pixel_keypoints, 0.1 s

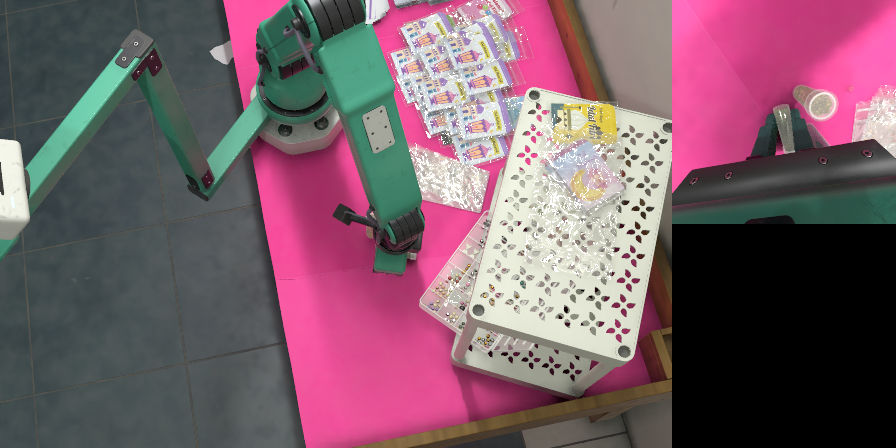R 85 42 1424, -4 21 98, 13 -97 21, 20. Camera 1786, -4 -35 -93

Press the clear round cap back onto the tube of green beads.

R557515500548551500550520499
